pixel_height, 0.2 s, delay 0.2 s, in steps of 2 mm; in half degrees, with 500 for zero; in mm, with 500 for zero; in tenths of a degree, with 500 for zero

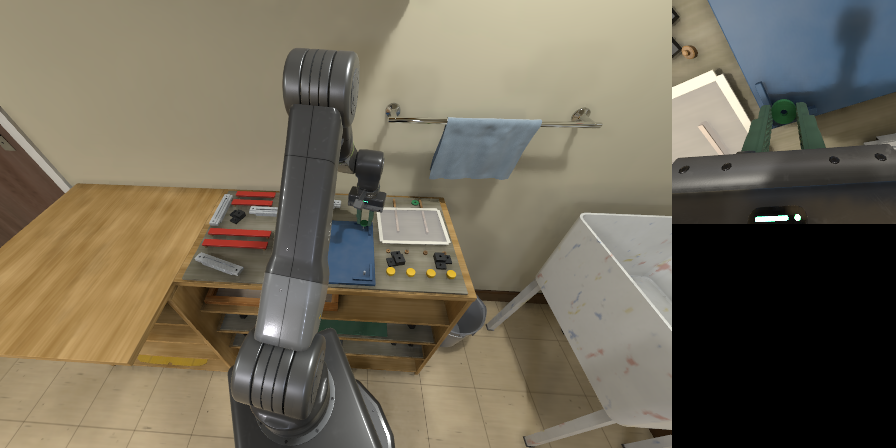R 96 647 640, 0 100 0, -95 0 31, 26. Base. Camera 1486, 0 72 69, 100 0 0

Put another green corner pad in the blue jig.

R363223412500500500474 B500500500
